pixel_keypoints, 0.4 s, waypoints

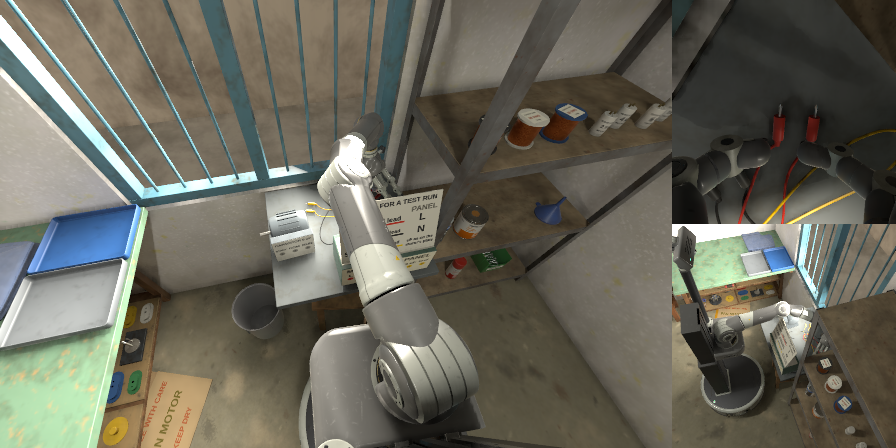R 143 -148 1134, 12 65 75, 74 44 -50, 23, tips 0 -24 158, 30 125 157, 0 22 160, -30 125 157. Base. Camera 869, 0 -58 -81

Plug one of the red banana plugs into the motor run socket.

R533411504529442507539450501t500500500i500500500m500500500r500500500 B500500500
